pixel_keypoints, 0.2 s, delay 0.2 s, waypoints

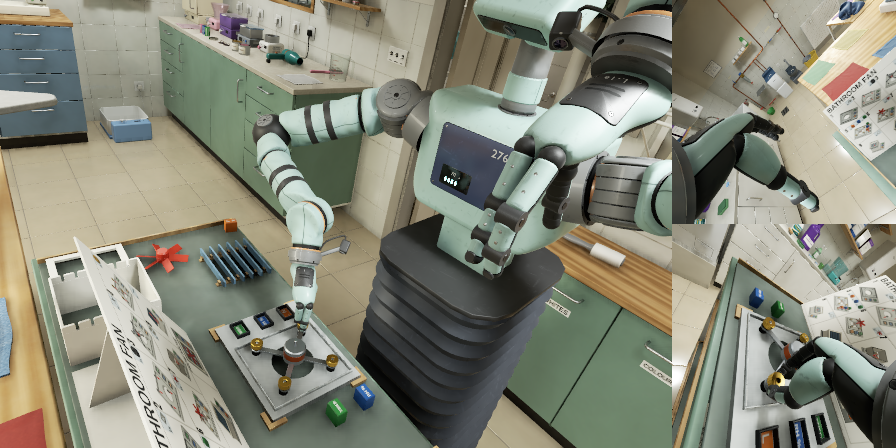R -65 191 858, -13 85 51, -4 51 -86, 7, tips 14 26 104, 14 53 106, 5 37 53. L 131 7 309, -14 85 50, 75 -24 62, 81, tips 13 10 103, 18 -89 104, 3 -90 105. Base. Camera 1512, 14 -85 -51

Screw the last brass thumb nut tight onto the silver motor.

R472571502469639497463648506t502513496i502483494m500500500 L755246501713487501643542502 B500500499
